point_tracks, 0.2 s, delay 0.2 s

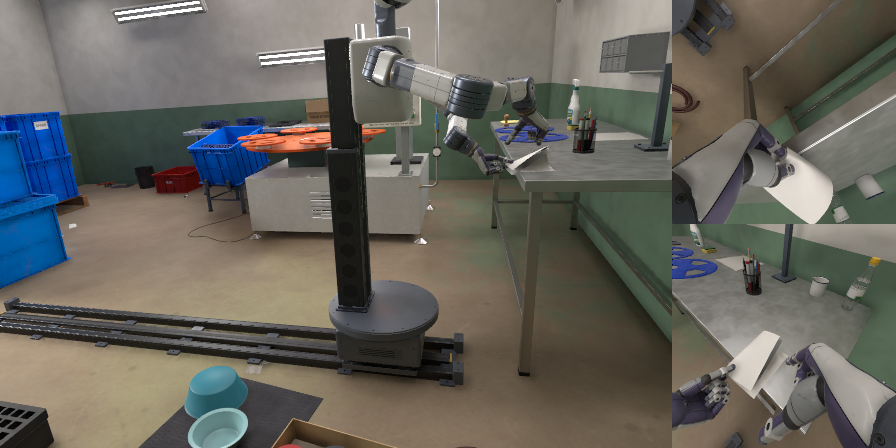R 636 -276 1475, -9 71 70, 99 -1 14, 70, tips 15 -12 123, 15 101 125, 6 44 74, -10 40 67, -21 39 60. L 649 -224 1638, 96 1 -28, -6 -96 -27, 0, tips 15 -39 125, 19 -51 126, 6 -45 63, -10 -43 56, -22 -42 51. Base. Camera 1146, -7 -95 -30
0: (538.6, 109.3, 1.391)
1: (511.4, 140.9, 1.468)
2: (536.1, 141.3, 1.481)
3: (0.015, -0.012, 0.123)
4: (0.015, 0.101, 0.125)
5: (0.006, 0.044, 0.074)
6: (-0.010, 0.040, 0.067)
7: (-0.021, 0.039, 0.060)
10: (474.8, 163.8, 1.671)
11: (508.6, 160.4, 1.635)
12: (508.4, 165.7, 1.641)
13: (0.015, -0.039, 0.125)
14: (0.019, -0.051, 0.126)
15: (0.006, -0.045, 0.063)
16: (-0.010, -0.043, 0.056)
17: (-0.022, -0.042, 0.051)
base: (0.000, 0.000, 0.000)

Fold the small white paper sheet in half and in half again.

0: (533.0, 105.3, 1.442)
1: (510.3, 136.5, 1.528)
2: (537.4, 138.2, 1.514)
4: (0.015, 0.105, 0.124)
5: (0.006, 0.044, 0.075)
6: (-0.010, 0.040, 0.066)
7: (-0.022, 0.039, 0.060)
10: (474.9, 163.9, 1.671)
11: (508.6, 160.4, 1.636)
12: (508.4, 165.8, 1.641)
13: (0.017, -0.057, 0.119)
14: (0.019, -0.037, 0.120)
16: (-0.011, -0.042, 0.056)
